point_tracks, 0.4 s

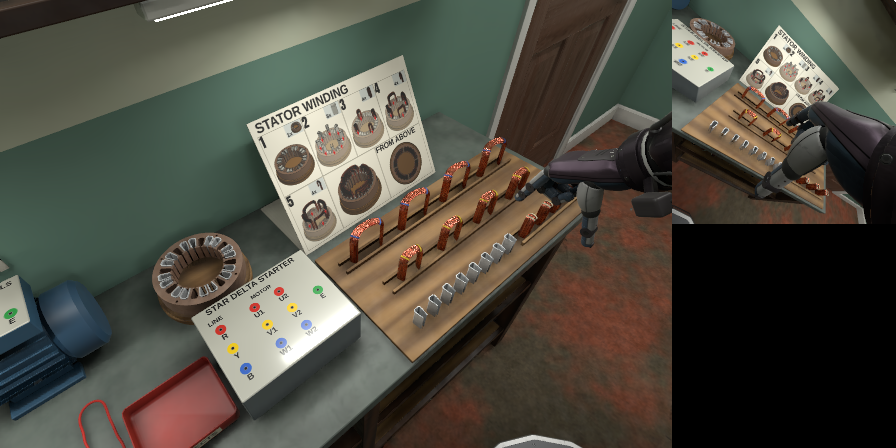R 282 -10 503, 4 67 74, -56 -60 57, 61, tips 13 -11 103, 13 89 104, 5 37 67, -9 33 60, -18 32 55. Base. Camera 674, -4 -67 -74
0: (593.4, 138.2, 0.415)
1: (580.0, 234.1, 0.480)
2: (525.3, 197.7, 0.526)
3: (0.013, -0.011, 0.103)
4: (0.013, 0.089, 0.104)
5: (0.005, 0.037, 0.067)
6: (-0.009, 0.033, 0.060)
7: (-0.018, 0.032, 0.055)
base: (0.000, 0.000, 0.000)

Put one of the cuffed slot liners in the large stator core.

0: (580.5, 144.5, 0.429)
1: (562.5, 232.1, 0.500)
2: (522.5, 205.2, 0.535)
3: (0.013, 0.009, 0.107)
4: (0.013, 0.070, 0.108)
5: (0.005, 0.036, 0.061)
6: (-0.009, 0.033, 0.055)
7: (-0.018, 0.033, 0.050)
